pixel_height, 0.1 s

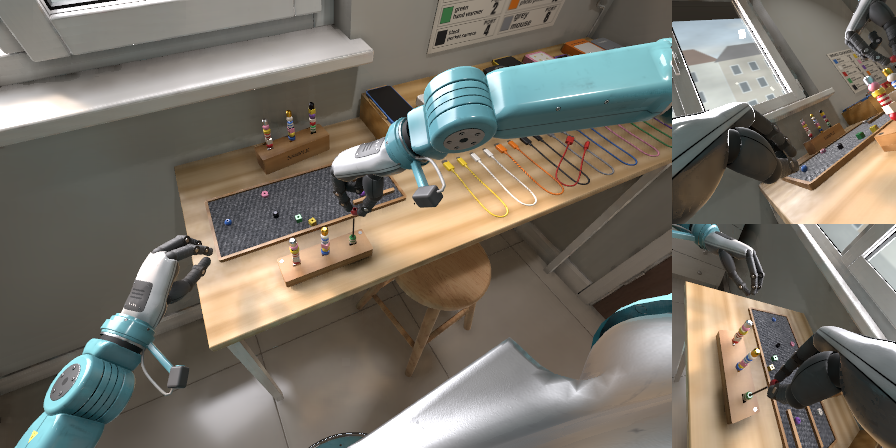R 31 400 334, 0 100 0, -91 0 42, 1, tips 15 35 125, 16 58 126, 7 44 65. L -223 468 280, 32 59 74, 0 79 -62, 2, tips 15 -38 124, 21 -55 125, 4 -56 125. Base. Camera 523, 0 80 60, 100 0 0

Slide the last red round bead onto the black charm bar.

R354208118500500500499t501509497i501491497m500500501 L203256055500500500499t500500500i500500500m500500500 B500500500
